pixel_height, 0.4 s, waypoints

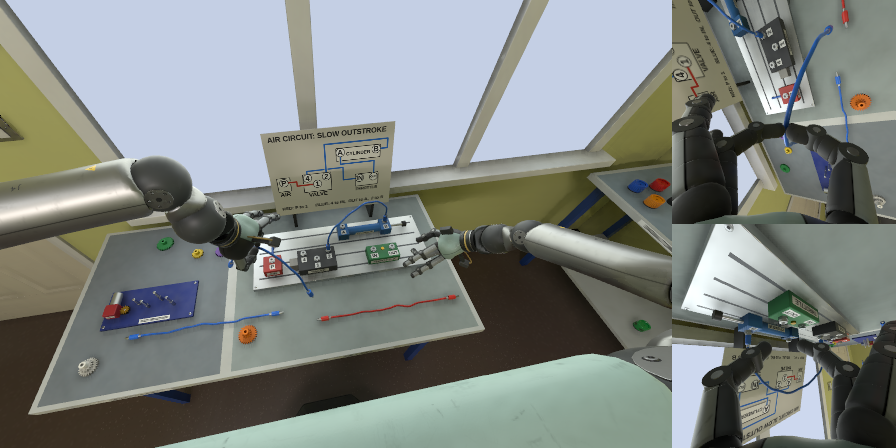R 262 718 479, -65 67 36, -49 0 -87, 29, tips 0 -24 144, 23 103 129, 0 23 146, -23 100 131. L -188 542 356, 11 92 38, -24 40 -88, 0, tips 0 11 129, 23 -82 143, 0 -7 131, -23 -82 143. Base. Camera 843, 0 79 62, 100 0 0

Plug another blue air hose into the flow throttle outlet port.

R417244125500500500501t500500500i500499500m500500500r500503497 L303207310518516494499t500497498i500500500m500506496r500500500 B500500500
